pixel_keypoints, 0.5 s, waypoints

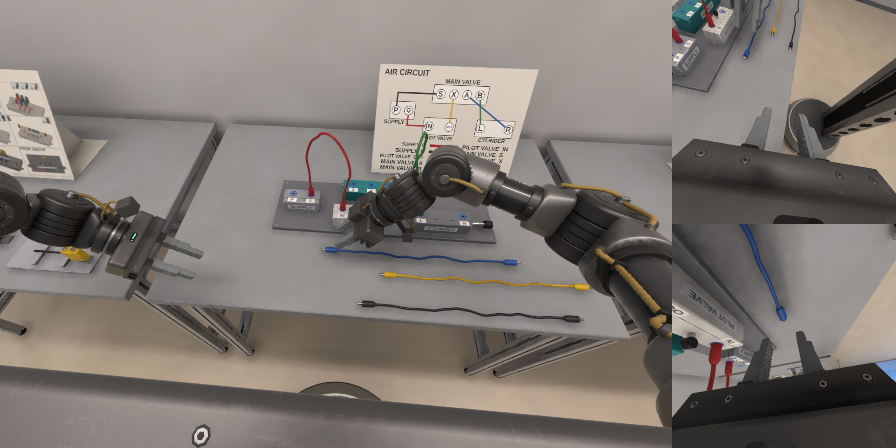R 14 28 692, -61 41 68, -11 81 -58, 34. L -280 77 563, 77 42 48, -7 81 -58, 34. Base. Head 5 54. Camera 657, 0 -58 -81

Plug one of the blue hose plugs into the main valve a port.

R528507583497521570496548574 L287522500 B500500500
